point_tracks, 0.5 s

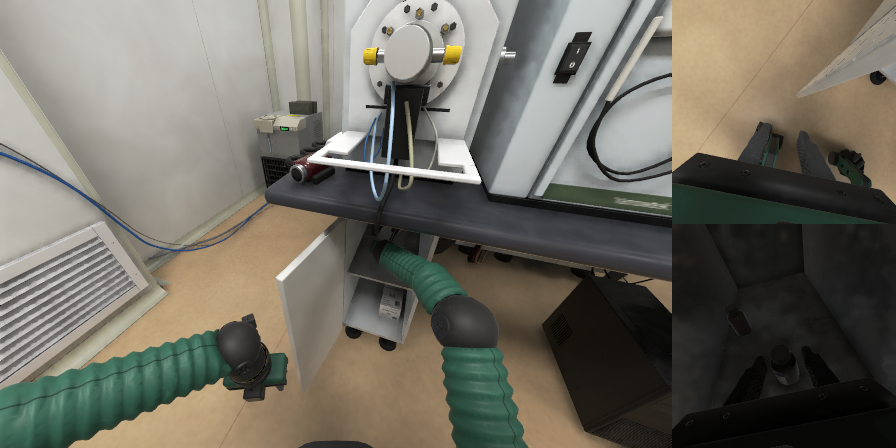R 213 98 904, 28 6 96, 94 20 -29, 56. L -156 377 526, -1 72 69, 100 -5 7, 42. Base. Head 0 34. Camera 637, 0 -82 -57
0: (386.1, 248.8, 0.789)
1: (378.6, 245.1, 0.915)
2: (397.4, 249.4, 0.893)
10: (256.5, 370.3, 0.442)
11: (281.7, 382.4, 0.528)
12: (254.9, 385.1, 0.524)
base: (0.000, 0.000, 0.000)
head: (-0.001, 0.600)

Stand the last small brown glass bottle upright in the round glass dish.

0: (385.9, 248.7, 0.789)
1: (378.8, 245.1, 0.915)
2: (396.9, 249.2, 0.894)
